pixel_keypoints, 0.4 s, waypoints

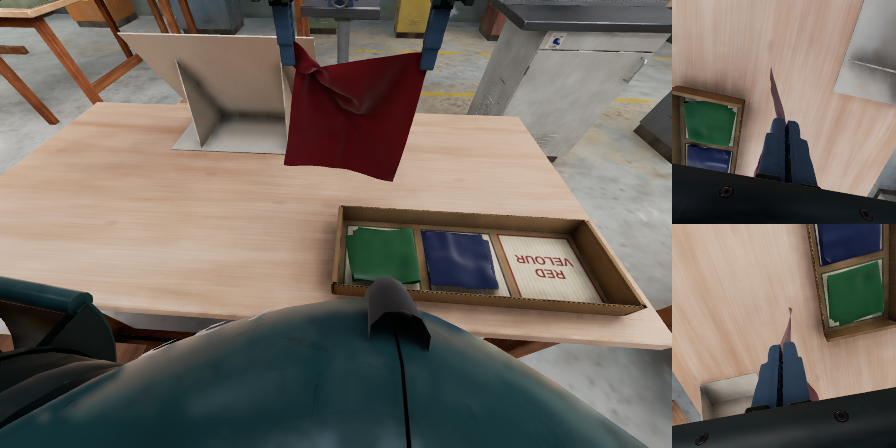R 138 -248 381, 0 61 79, -9 79 -61, 2. L -74 -262 393, 0 61 79, 8 -79 61, 2. Base. Head 10 52. Camera 440, 0 -62 -79

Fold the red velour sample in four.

R615108506584248510586258503 L431108505449242509445252503 E499500
